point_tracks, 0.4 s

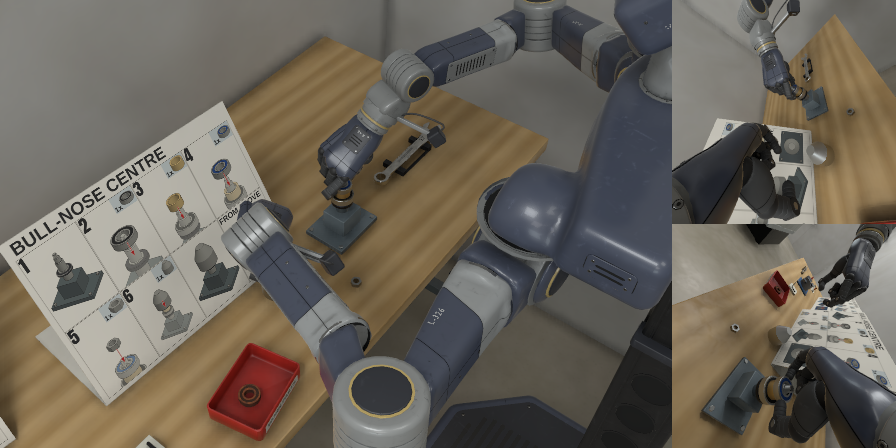R 5 -65 1367, -26 48 84, -61 59 -53, 18, tips 17 24 107, 17 69 107, 6 45 63, -10 42 56, -22 42 51. L -109 47 1178, -25 54 80, -23 77 -59, 26, tips 16 -18 107, 16 -75 108, 6 -44 74, -10 -40 66, -21 -39 59. Base. Camera 1077, 0 -67 -75
0: (356.7, 148.0, 1.267)
1: (344.0, 180.3, 1.377)
2: (331.1, 192.3, 1.357)
3: (0.017, 0.024, 0.107)
4: (0.017, 0.069, 0.107)
5: (0.006, 0.045, 0.063)
6: (-0.010, 0.042, 0.056)
7: (-0.022, 0.042, 0.051)
10: (279.2, 210.3, 1.082)
11: (259.5, 266.0, 1.164)
12: (268.1, 242.1, 1.192)
13: (0.016, -0.018, 0.107)
14: (0.016, -0.075, 0.108)
15: (0.006, -0.044, 0.074)
16: (-0.010, -0.040, 0.066)
17: (-0.021, -0.039, 0.059)
base: (0.000, 0.000, 0.000)

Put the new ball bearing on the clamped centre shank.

0: (356.5, 148.1, 1.267)
1: (343.5, 180.7, 1.377)
2: (331.4, 191.9, 1.358)
3: (0.017, 0.024, 0.106)
4: (0.017, 0.068, 0.107)
7: (-0.021, 0.042, 0.051)
10: (286.5, 200.9, 1.080)
11: (268.4, 256.6, 1.164)
12: (275.4, 236.8, 1.187)
13: (0.017, -0.023, 0.107)
14: (0.017, -0.069, 0.108)
